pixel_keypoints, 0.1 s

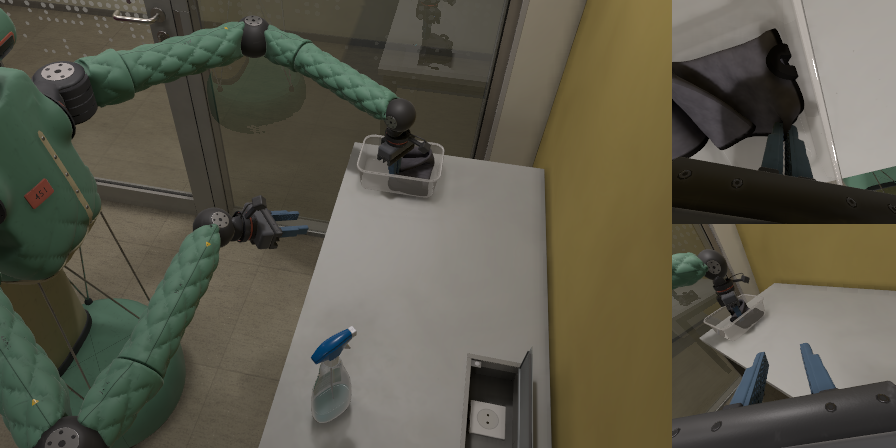R -89 -3 1366, 82 -6 57, 46 65 -60, 40. L 170 -150 1724, 0 68 73, -69 53 -49, 5. Camera 1220, 0 -68 -73

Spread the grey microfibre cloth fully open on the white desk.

R415501499 L561354477554408477561400480
